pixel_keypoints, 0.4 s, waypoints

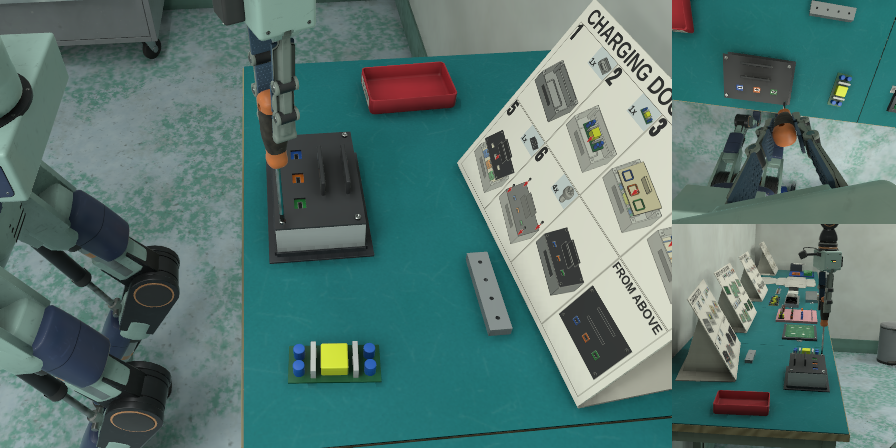R -67 -124 726, -1 68 73, 47 65 -60, 31. Base. Camera 687, 0 -68 -74

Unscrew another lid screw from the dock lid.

R431195507430340486448341526 B500500500
